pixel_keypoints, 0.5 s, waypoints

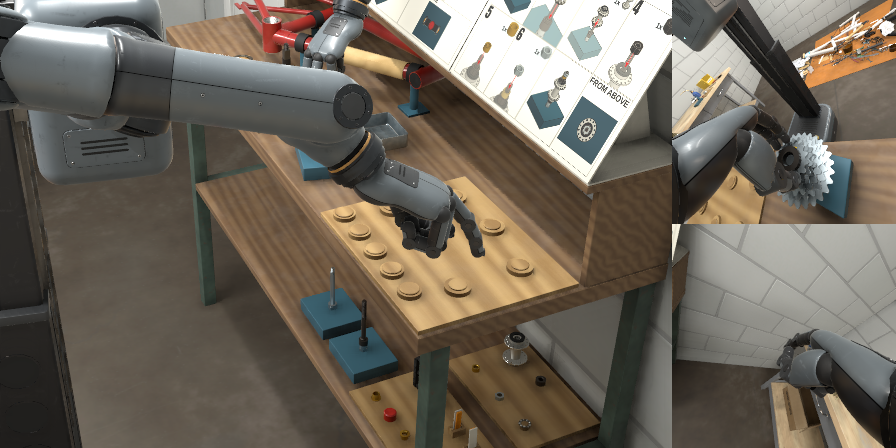R 96 35 1260, 9 83 55, 99 -1 -15, 0, tips 35 77 95, 30 110 121, 6 40 65, -13 38 60. L -22 -249 2044, 0 83 55, 55 -46 70, 44, tips 16 -14 123, 26 -76 125, 6 -75 125, -13 -42 58. Base. Camera 1094, 0 -83 -56

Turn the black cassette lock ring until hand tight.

R579409500t500500500i500499500m500500500r500500500 L487203499497283502477306497t500503500i500494500m500494500r500501508 B500500500
